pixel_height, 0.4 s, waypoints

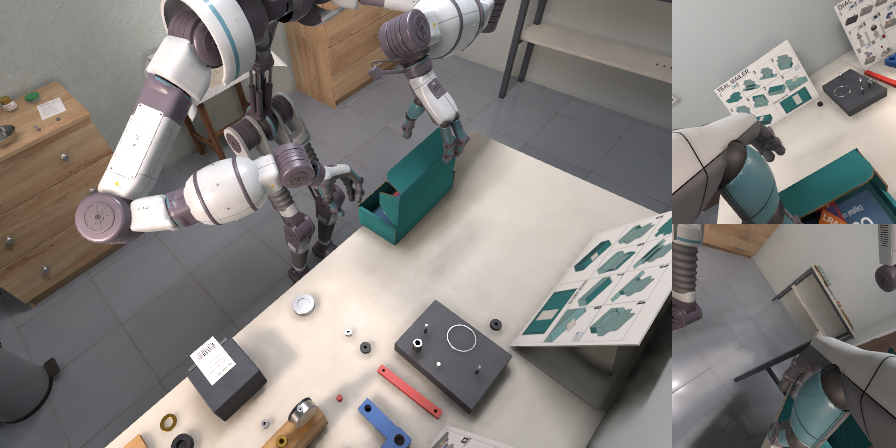R -57 847 771, 28 94 -20, 57 0 82, 45, tips 21 25 153, 30 91 155, 6 91 154. L 158 643 764, -7 99 8, -74 -10 66, 100, tips 21 2 153, 30 -118 155, 6 -118 155. Base. Camera 907, -8 77 63, 99 10 0

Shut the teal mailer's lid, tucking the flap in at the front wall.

R365187045500500500533t500482500i500518500m500517500 L427142264500500500500t500500500i500500500m500499500 B500500500
